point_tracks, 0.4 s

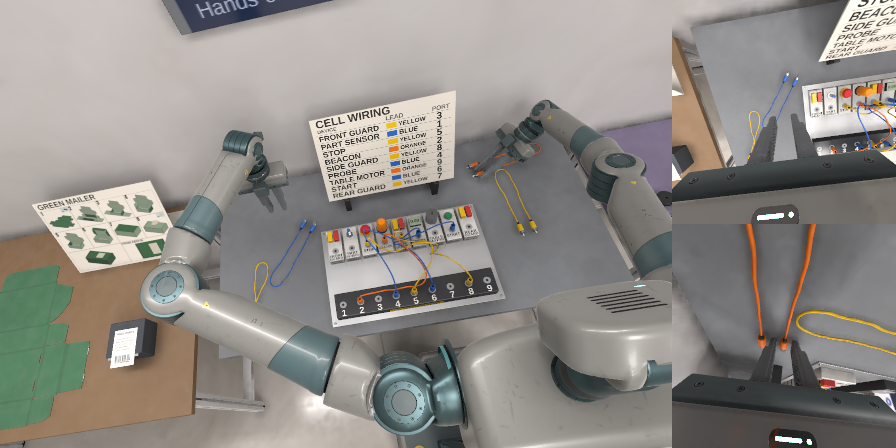R 503 -181 1314, -51 58 64, 32 82 -48, 26. L -165 -50 1065, 15 45 88, 98 -19 -8, 27. Base. Camera 1163, -15 -46 -88
0: (508.5, 146.0, 1.238)
1: (477.3, 165.6, 1.325)
2: (484.1, 175.6, 1.303)
10: (262.3, 181.6, 0.959)
11: (284.2, 203.4, 1.063)
12: (268.1, 206.5, 1.067)
base: (0.000, 0.000, 0.000)

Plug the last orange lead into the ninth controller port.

0: (508.3, 146.0, 1.237)
1: (479.0, 168.4, 1.318)
2: (482.0, 172.8, 1.309)
10: (262.4, 181.4, 0.961)
11: (284.2, 203.2, 1.064)
12: (268.1, 206.4, 1.068)
